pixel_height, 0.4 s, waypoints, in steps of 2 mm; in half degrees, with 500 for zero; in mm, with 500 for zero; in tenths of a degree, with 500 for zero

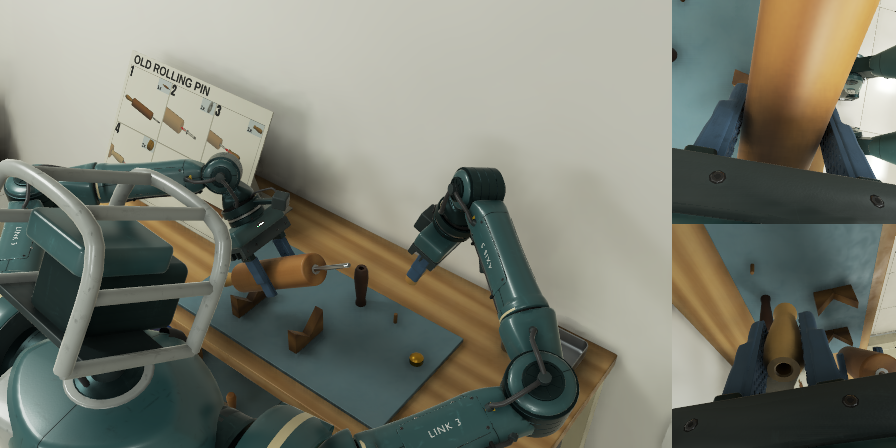R 130 870 960, -30 92 25, -63 0 -78, 25. L -97 949 1018, 45 82 -36, -63 0 -78, 54. Base. Camera 1957, 0 63 78, 100 1 0

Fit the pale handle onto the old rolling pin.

R411262567519500525475 L281278505500500500490 B500500500
